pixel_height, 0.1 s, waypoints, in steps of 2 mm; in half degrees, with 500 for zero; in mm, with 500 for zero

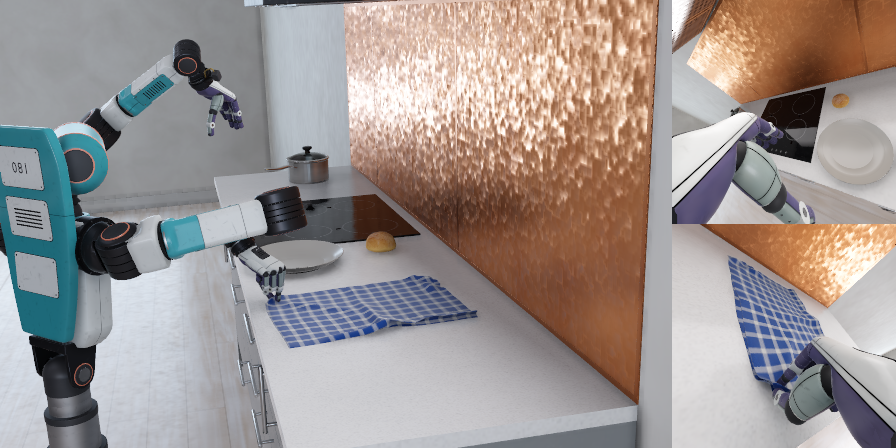R -186 691 1910, 7 100 -3, 87 -8 -49, 0, tips 15 39 120, 17 54 121, 7 32 71, -8 28 65, -17 31 57. L -310 301 2175, 0 100 0, -56 0 -83, 93, tips 15 10 122, 21 -103 119, 4 -105 123, -13 -106 119, -28 -102 98. Camera 1615, -1 26 97, 100 5 0

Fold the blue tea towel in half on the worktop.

R274296462t504525487i506470484m500500499r500501498l500500500 L225127657
